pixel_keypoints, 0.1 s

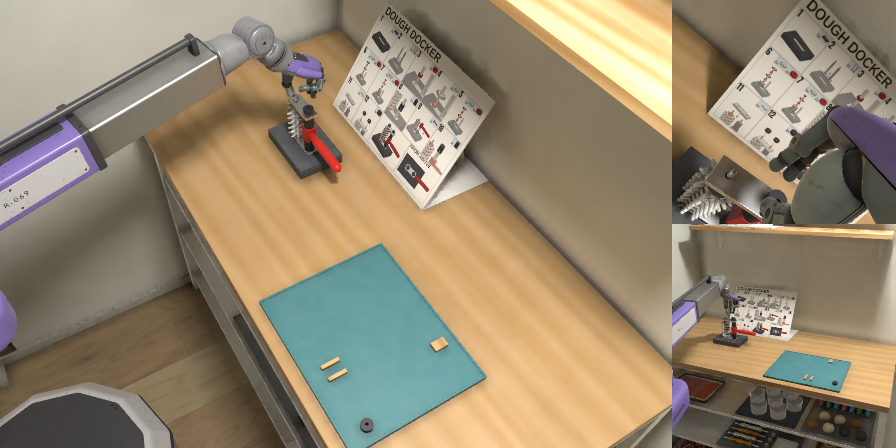R -73 -294 1504, 1 63 77, 86 -39 32, 24, tips 15 28 122, 24 67 123, 6 67 123, -9 31 78, -18 33 71. Base. Camera 1172, 0 -63 -78

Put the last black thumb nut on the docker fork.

R460244495453316495471304496t500500500i500500500m500500500r500500500l500500500 B512501500
